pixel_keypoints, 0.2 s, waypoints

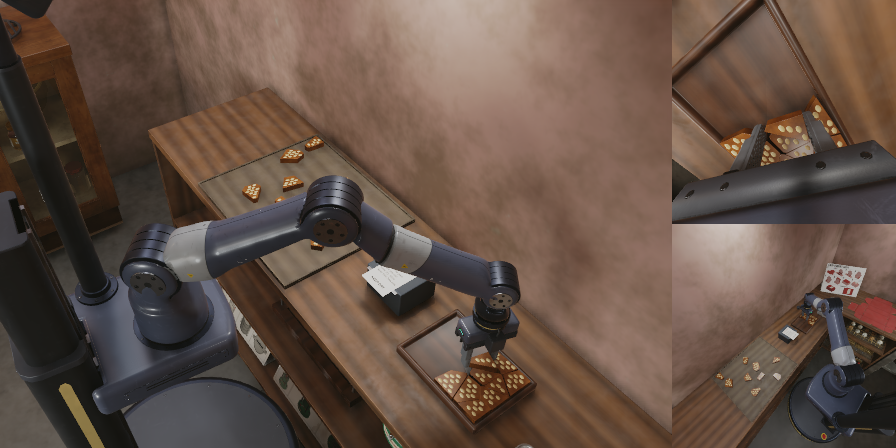R 294 272 1277, 0 72 69, 95 -21 22, 52. Base. Camera 1130, 0 -72 -69

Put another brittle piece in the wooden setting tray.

R651644502627703502656692501 B500500500
